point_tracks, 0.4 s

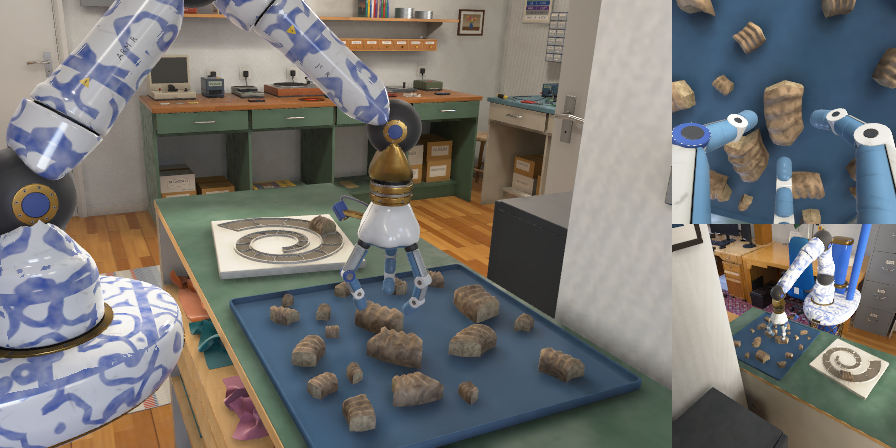R 74 108 891, -1 95 32, 94 -10 33, 61, tips 0 -39 146, 34 19 146, -33 19 146. Base. Camera 441, 2 -95 -32
0: (388.7, 219.0, 0.852)
1: (359.7, 300.0, 0.878)
2: (410.0, 292.3, 0.904)
3: (0.000, -0.039, 0.146)
4: (0.034, 0.019, 0.146)
5: (-0.033, 0.019, 0.146)
base: (0.000, 0.000, 0.000)

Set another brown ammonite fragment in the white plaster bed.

0: (388.7, 236.1, 0.858)
1: (360.0, 316.1, 0.883)
2: (410.0, 308.1, 0.910)
5: (-0.034, 0.019, 0.146)
